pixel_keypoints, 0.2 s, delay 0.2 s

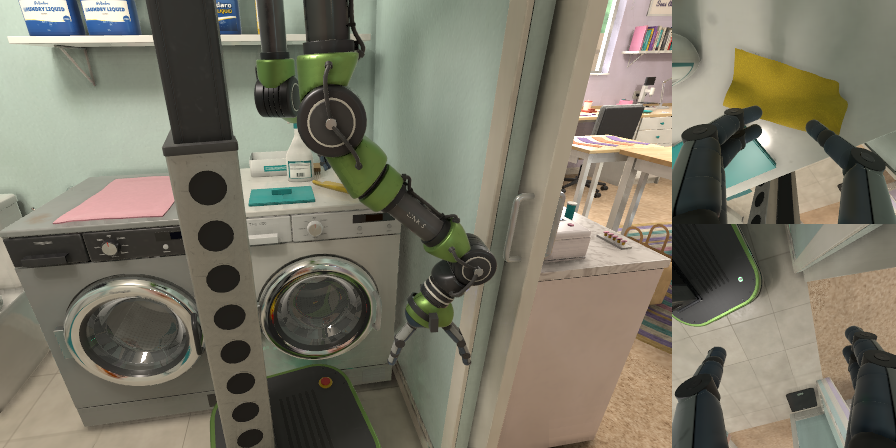R 190 271 738, 9 91 40, 100 -8 -5, 126, tips 0 -75 146, 12 74 147, -12 74 147. L -3 -210 1313, 2 91 41, 90 16 -41, 48, tips 0 33 145, 12 -32 147, -12 -32 147. Base. Camera 1282, -2 -91 -41

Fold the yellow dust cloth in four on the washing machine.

Ri500500500m500500500 L502381514509431510494426517t500500500i500500500m500500500 B500500500
